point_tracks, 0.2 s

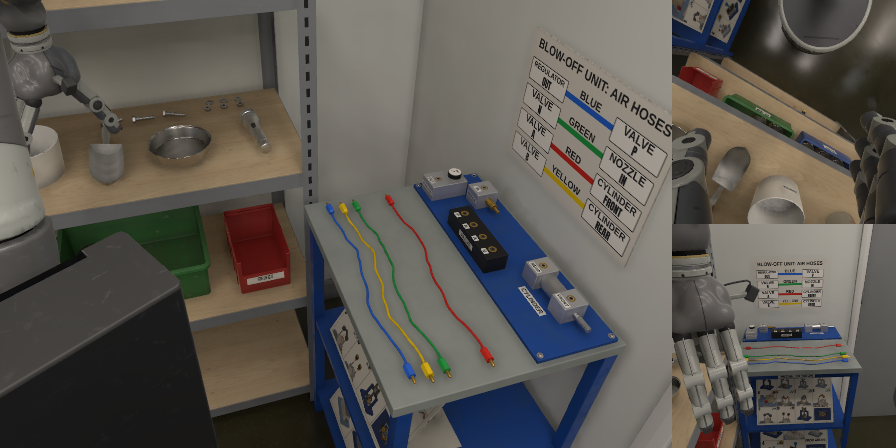R -482 -147 1030, -1 77 64, -70 45 -55, 152, tips 0 -92 176, 30 90 178, 0 90 178, -30 90 178. Base. Camera 870, 1 -77 -64
0: (43.0, 77.6, 0.953)
1: (108.6, 123.1, 1.077)
2: (15.5, 159.2, 0.982)
3: (0.000, -0.092, 0.176)
4: (0.030, 0.090, 0.178)
5: (0.000, 0.090, 0.178)
6: (-0.030, 0.090, 0.178)
base: (0.000, 0.000, 0.000)

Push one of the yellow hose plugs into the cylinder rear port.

0: (43.1, 77.6, 0.952)
1: (108.7, 123.0, 1.076)
2: (15.6, 159.3, 0.981)
base: (0.004, 0.000, -0.002)
